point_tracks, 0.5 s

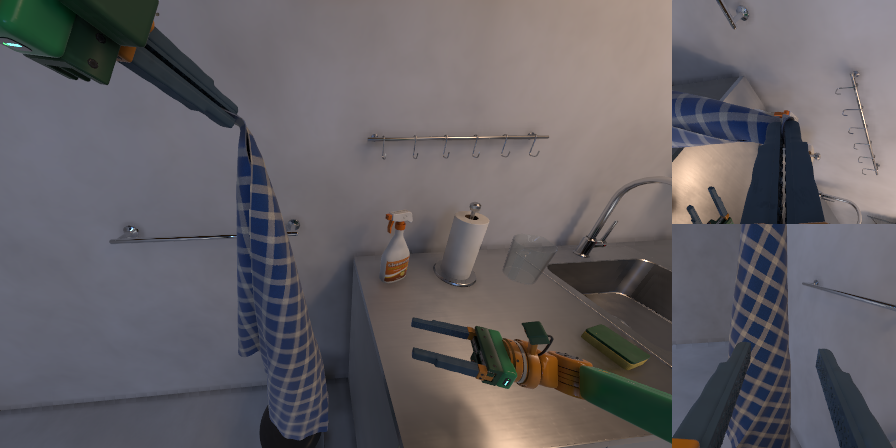R 152 209 411, -96 -13 24, 27 -44 86, 54. L -120 -119 237, 25 9 97, 28 -96 1, 2. Head -5 28. Camera 1475, 0 -88 -47
0: (491.6, 354.6, 0.383)
1: (418.8, 355.9, 0.380)
2: (417.0, 320.5, 0.443)
10: (57.6, -17.6, 0.121)
11: (224.3, 100.2, 0.237)
12: (218.3, 120.0, 0.236)
head: (-0.088, 0.490)

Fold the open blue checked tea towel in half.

0: (491.6, 354.6, 0.383)
1: (418.9, 355.9, 0.380)
2: (417.0, 320.5, 0.443)
10: (56.8, -18.1, 0.120)
11: (224.2, 99.6, 0.236)
12: (217.9, 120.3, 0.236)
